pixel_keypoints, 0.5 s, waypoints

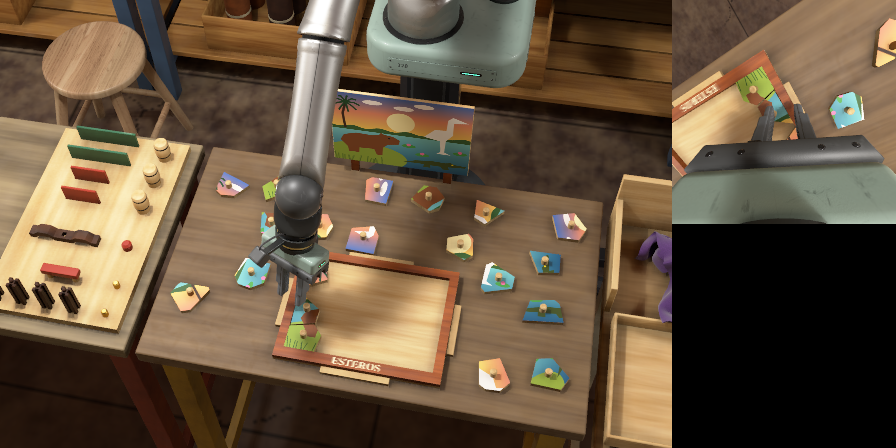R -77 120 1658, -8 74 66, -80 -45 40, 28. Base. Camera 1480, -5 -58 -81

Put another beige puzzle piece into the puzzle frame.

R373523507384601512377569517 B500500500
